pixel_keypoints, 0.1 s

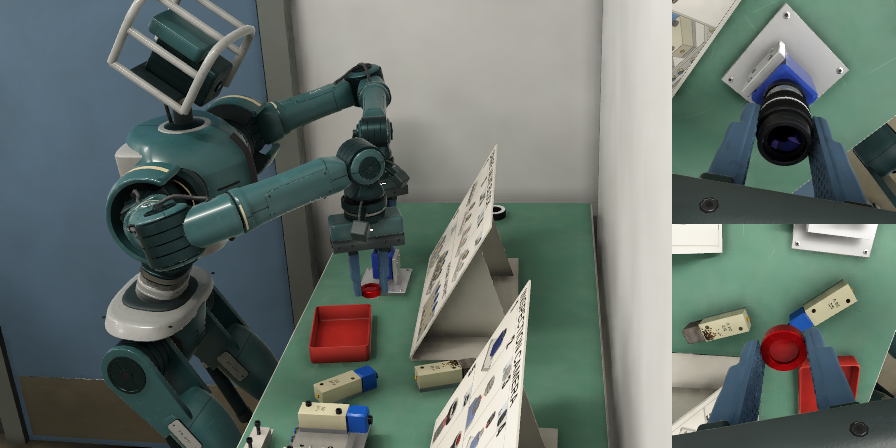R 55 97 1501, 8 91 40, -99 13 -8, 31. L 93 8 1960, 8 91 40, -95 20 -25, 35. Base. Camera 1740, -9 -91 -40

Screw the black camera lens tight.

R528486500546588500521593500 L541425500531512495558499504 B500500500
